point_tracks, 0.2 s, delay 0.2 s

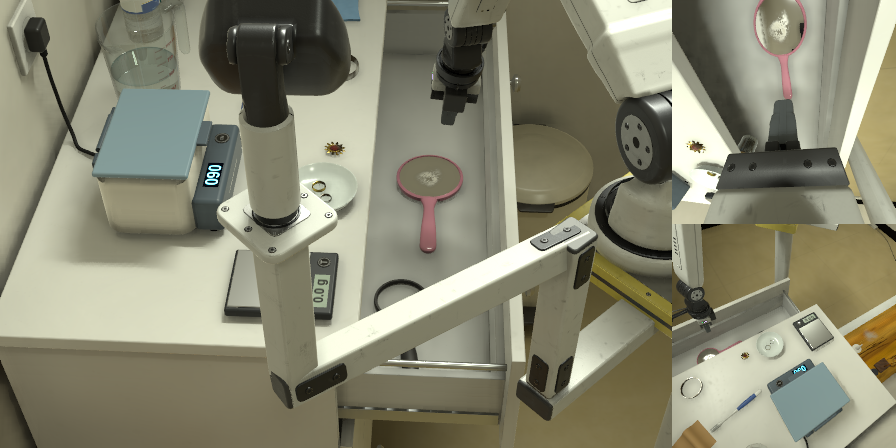R 173 -166 1617, -6 58 81, 99 11 -1, 0. Camera 1239, -4 -71 -71
0: (459.3, 59.7, 1.520)
1: (441.0, 114.4, 1.617)
2: (453.9, 115.8, 1.617)

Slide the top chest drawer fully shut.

0: (500.2, 40.3, 1.496)
1: (466.8, 96.0, 1.589)
2: (479.5, 99.0, 1.591)
